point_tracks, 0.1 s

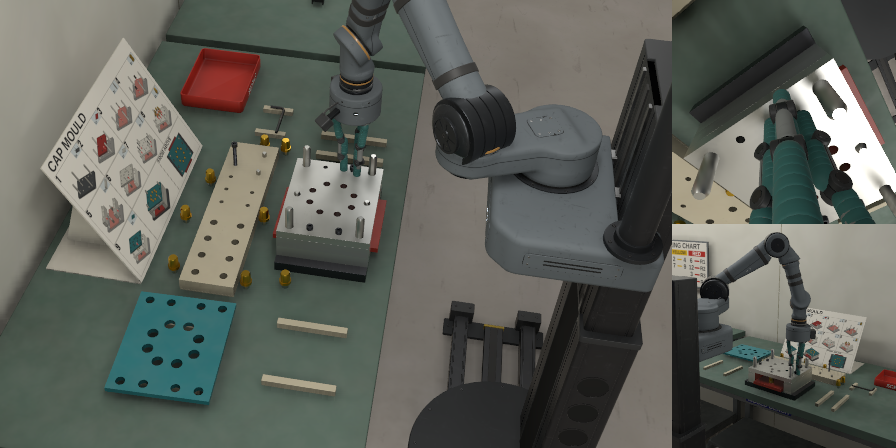R 34 -120 1850, -2 72 70, 100 2 1, 19. Base. Camera 1304, 4 -72 -70
0: (353.7, 117.3, 1.767)
1: (342.0, 164.1, 1.850)
2: (361.3, 164.5, 1.850)
base: (0.000, 0.000, 0.000)

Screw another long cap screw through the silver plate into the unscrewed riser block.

0: (354.1, 117.4, 1.767)
1: (343.1, 166.9, 1.844)
2: (360.2, 161.7, 1.857)
